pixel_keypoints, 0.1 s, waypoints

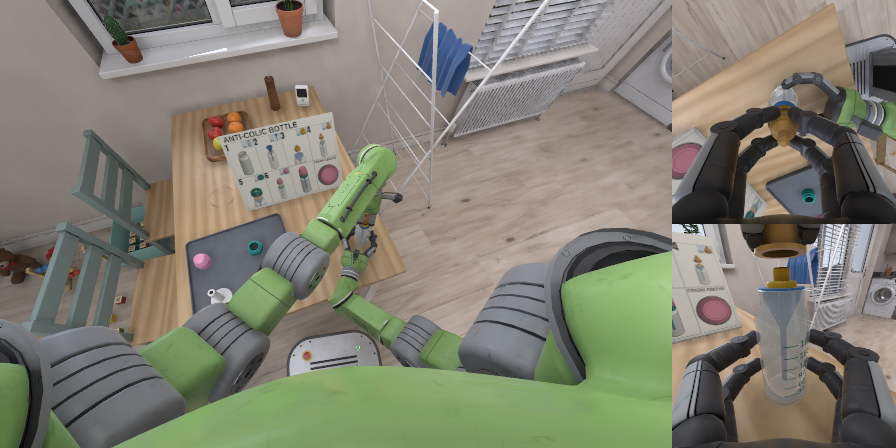R 96 36 897, 30 -80 52, 95 26 -15, 50, tips 18 -33 146, 18 32 146, -18 32 146, -18 -33 146. L 97 -22 802, 0 49 87, -16 86 -48, 7, tips 19 11 145, 18 -12 145, -18 -11 146, -18 11 146. Base. Camera 1612, 0 -49 -87

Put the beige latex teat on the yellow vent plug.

R517556500518510499532516501t500510498i500485497m500485497r500515497 L532461518527495519528489513t500495498i501506498m501505499r501494498 B499500500
